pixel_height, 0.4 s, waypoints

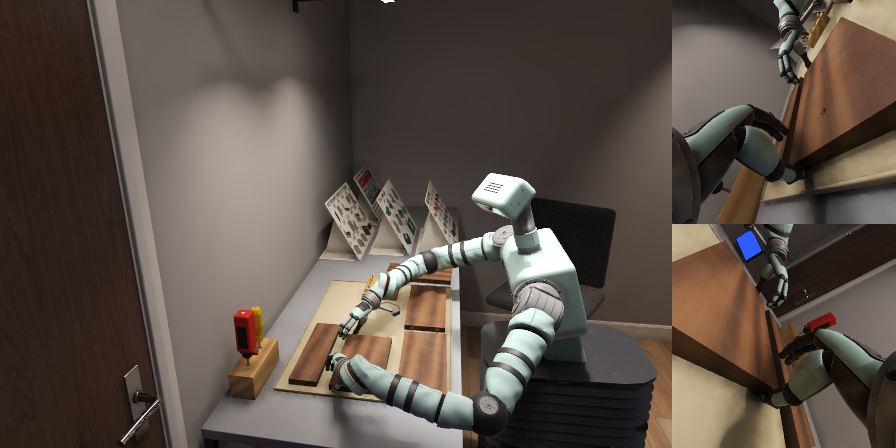R 9 791 1329, -48 86 -17, -52 -44 -74, 48, tips 12 8 104, 18 69 105, 4 68 105. L -38 792 1115, -36 86 36, 15 43 -89, 47, tips 10 -8 104, 17 -68 105, 4 -68 105. Base. Camera 821, -1 31 95, 100 4 0

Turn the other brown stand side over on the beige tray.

R347334030500500500485t502505500i500501500m500500500 L332377028501500500496t506496500i500500500m500500500 B500500500
